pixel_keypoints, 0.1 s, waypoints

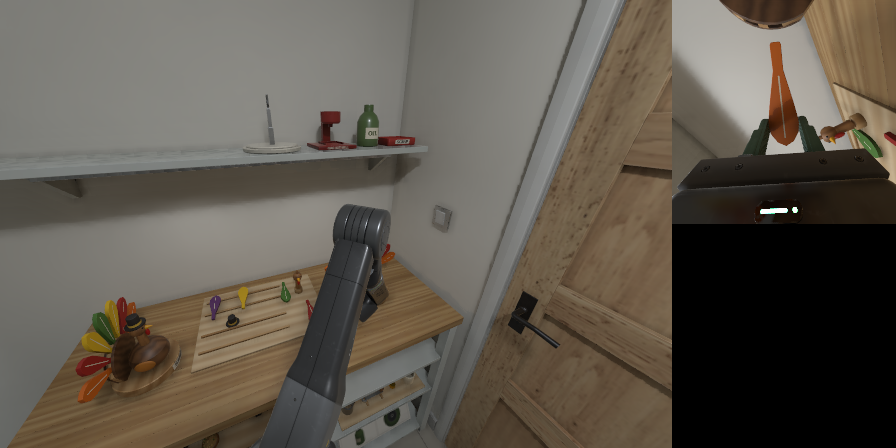R -15 190 917, -45 -37 81, -36 91 21, 41. Base. Camera 1569, 0 -91 -42

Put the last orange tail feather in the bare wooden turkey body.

R511596503498561504494576501 B500500500
